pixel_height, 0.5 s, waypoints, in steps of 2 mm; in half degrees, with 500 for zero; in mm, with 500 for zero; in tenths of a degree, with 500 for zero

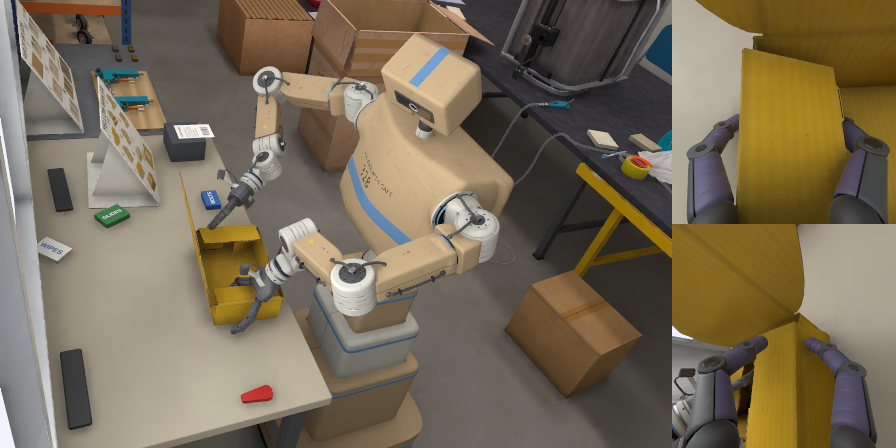R -111 1050 1198, -50 45 -74, -21 76 61, 44, tips 0 -27 145, 0 33 147. L -22 1125 982, -58 79 -20, -33 0 94, 94, tips 0 57 146, 0 -54 146. Base. Camera 1942, 13 62 77, 98 -21 0

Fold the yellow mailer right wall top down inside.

R211227447499499500534t500483501i500518498 L231313405496500497497t500496500i500500500 B500500500
